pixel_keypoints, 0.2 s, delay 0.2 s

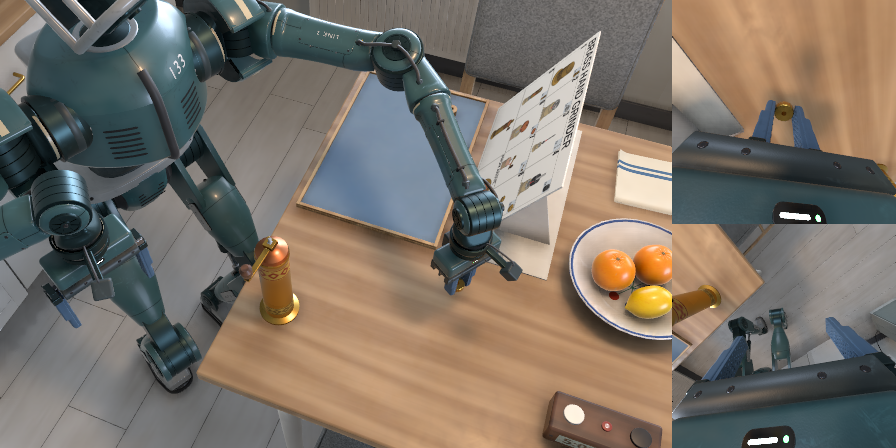R -320 98 948, 0 59 81, -73 55 -40, 110. L 220 106 1202, 0 59 81, -84 44 -31, 25. Base. Camera 1843, 0 -59 -81

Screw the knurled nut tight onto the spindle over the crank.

R250530499 L631525491613588493628575491 B500500500
